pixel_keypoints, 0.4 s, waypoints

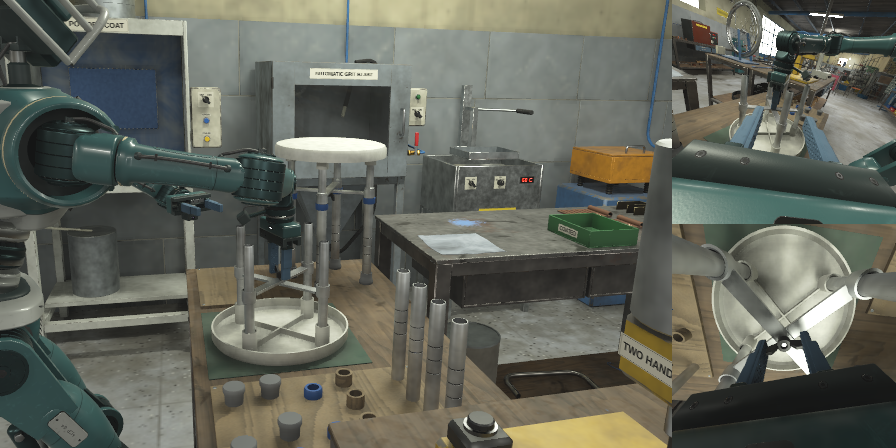R -130 109 1384, -3 97 25, -57 -22 79, 45. L -331 -38 1552, 68 20 -70, -73 16 -67, 56. Base. Camera 607, 2 -97 -25

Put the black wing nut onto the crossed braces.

R443495500440577499446565501 L349465500359480500384474500 B500500500
